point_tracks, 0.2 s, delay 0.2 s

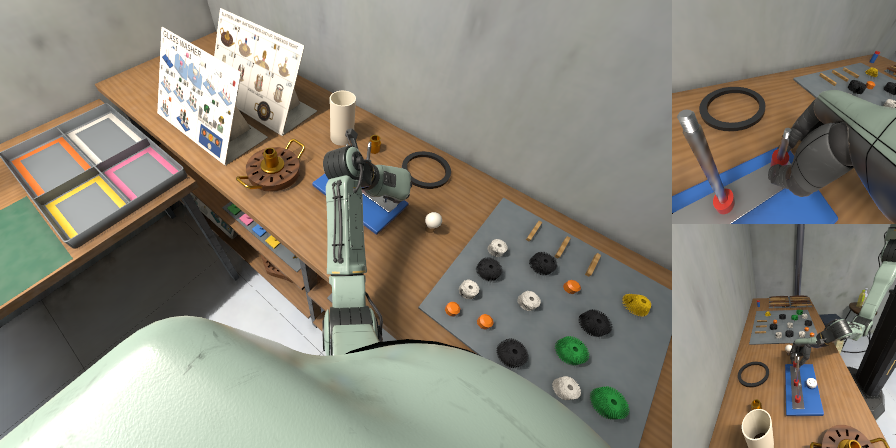R 148 -99 895, 3 17 99, 100 6 -4, 8, tips 20 37 149, 21 73 150, 8 54 75, -13 51 67. Base. Camera 767, 0 -57 -82
0: (393.4, 174.7, 0.777)
1: (382.1, 187.9, 0.896)
2: (392.1, 188.5, 0.895)
3: (0.020, 0.037, 0.149)
4: (0.021, 0.073, 0.150)
5: (0.008, 0.054, 0.075)
6: (-0.013, 0.051, 0.067)
base: (0.000, 0.000, 0.000)

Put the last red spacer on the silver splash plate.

0: (391.0, 185.0, 0.807)
1: (380.7, 196.3, 0.926)
2: (389.7, 196.8, 0.925)
3: (0.020, 0.036, 0.149)
4: (0.021, 0.074, 0.150)
5: (0.008, 0.054, 0.076)
6: (-0.013, 0.051, 0.068)
